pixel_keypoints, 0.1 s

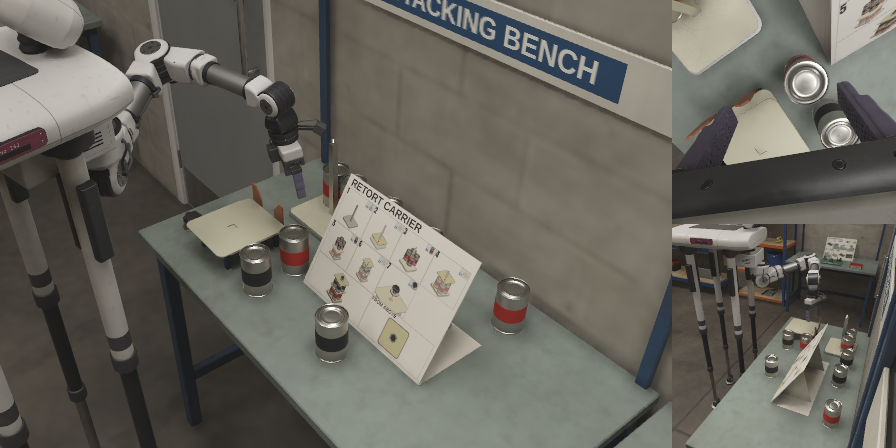R -99 -102 1810, 15 78 61, 32 55 -77, 96. Base. Camera 2040, 0 -80 -60

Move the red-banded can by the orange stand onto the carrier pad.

R440397505451441504452480501
